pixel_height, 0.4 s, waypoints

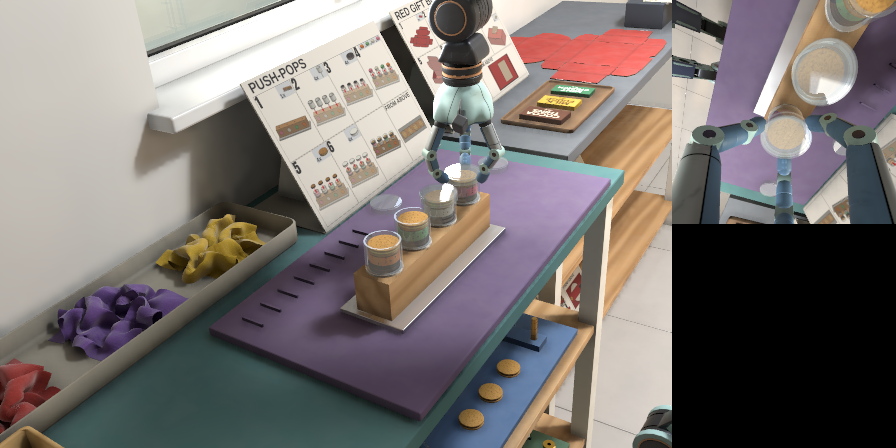R 152 514 1066, 0 100 0, -76 0 65, 51, tips 0 -31 145, 30 18 146, -30 17 146. Base. Camera 651, -5 48 87, 99 10 0

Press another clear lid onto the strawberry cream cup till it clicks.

R463171134500500500485t500524489i466483483m533482483 B500500500
